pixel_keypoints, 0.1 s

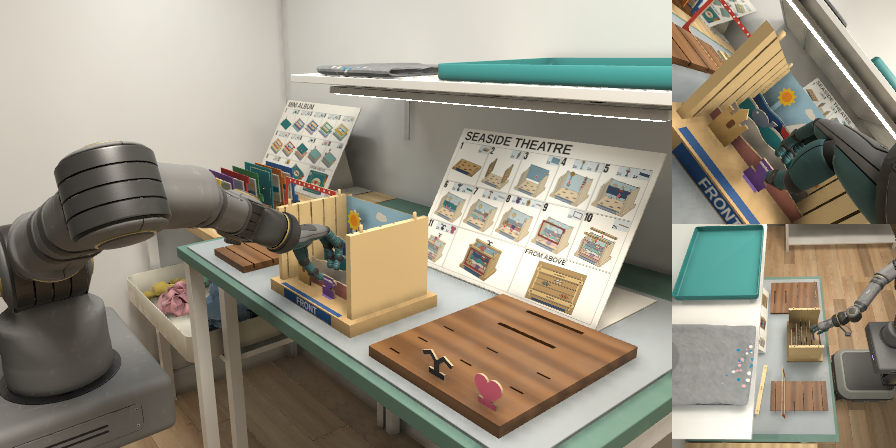R -18 77 1000, 34 81 48, 65 -57 50, 20, tips 13 23 105, 18 56 105, 4 56 106. Base. Camera 445, -2 -96 -29

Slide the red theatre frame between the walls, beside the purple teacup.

R462429513477528511495506513t500497500i500503500m500503500
